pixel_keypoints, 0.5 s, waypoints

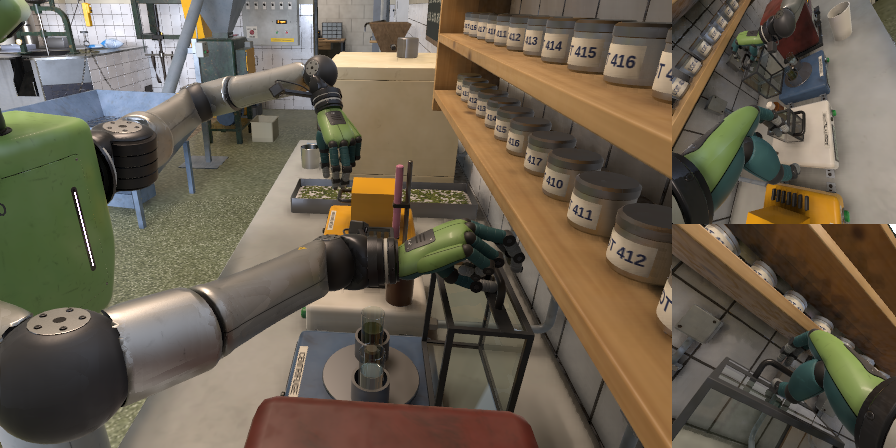R 214 65 607, 84 51 16, 53 -75 -40, 28, tips 15 26 124, 23 69 125, 6 69 125, -10 41 66, -21 39 60. L -7 -97 963, 0 91 42, -38 -39 84, 54, tips 15 -12 125, 23 -81 125, 7 -81 126, -10 -40 66, -21 -39 60. Camera 577, 0 -90 -43

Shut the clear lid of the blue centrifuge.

R588502501652588497671557505t500505500i500492500m500492500r500500499l499500500 L495344501488421503503438497t500500500i501500500m500500500r500500499l500500500
